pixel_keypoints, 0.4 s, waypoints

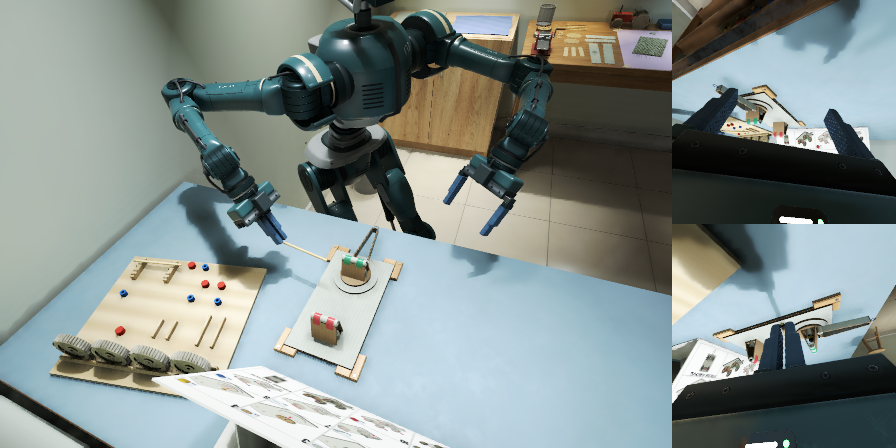R -131 31 870, 53 77 34, 53 -62 58, 5. L 290 -22 836, -43 80 41, 46 59 -67, 110. Base. Camera 712, -9 -72 -69

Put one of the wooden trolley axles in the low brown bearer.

R418466520449526527453518523 L660413500650509500610460499
